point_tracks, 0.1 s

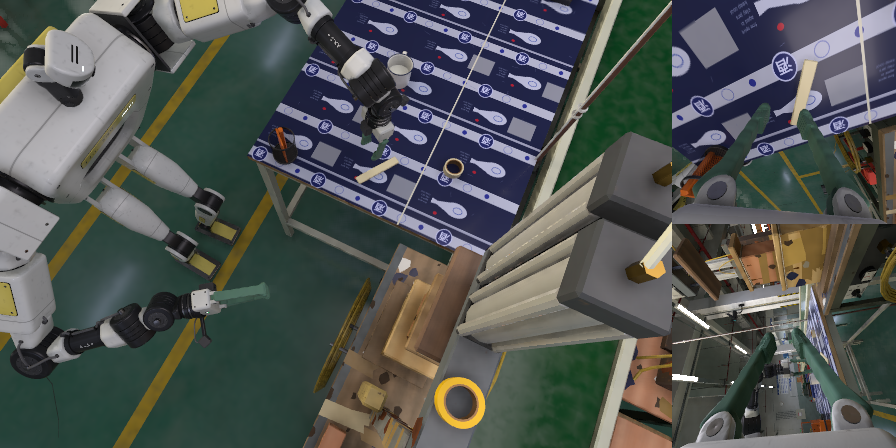R -182 168 1043, 98 -19 5, 1 33 95, 26. L 108 -231 1270, -3 34 94, 49 82 -28, 44. Camera 1223, -1 -33 -95
0: (213.4, 300.0, 1.037)
1: (259.9, 288.9, 1.021)
2: (263.2, 292.1, 1.065)
10: (375.6, 124.2, 1.157)
11: (376.1, 154.9, 1.261)
12: (365.2, 138.4, 1.279)

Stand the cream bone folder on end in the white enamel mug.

0: (213.3, 300.1, 1.037)
1: (259.8, 288.9, 1.021)
2: (263.1, 292.2, 1.064)
10: (382.1, 128.9, 1.168)
11: (383.2, 158.6, 1.272)
12: (372.0, 142.4, 1.290)
